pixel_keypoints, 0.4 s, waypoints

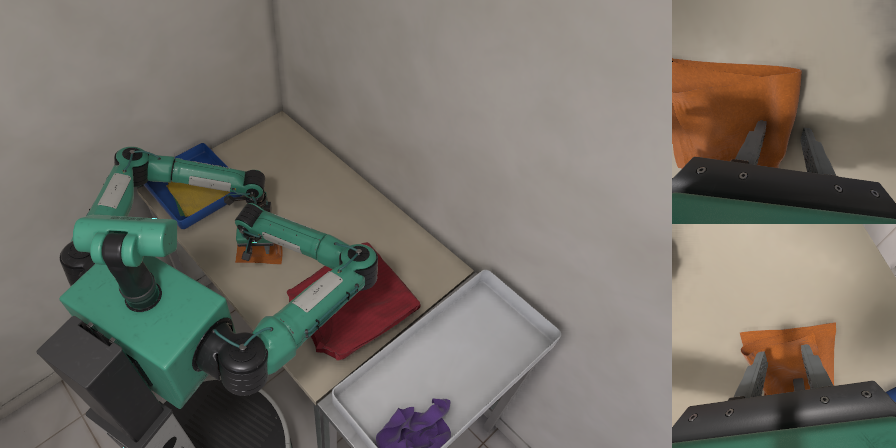R -251 85 1805, 0 48 88, -100 2 -2, 44. L -263 6 1934, 0 64 76, 9 -76 64, 45. Base. Camera 1543, 0 -61 -79

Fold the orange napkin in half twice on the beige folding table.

R411517508425539509406540509 L420469503426494501423512504 B500500500
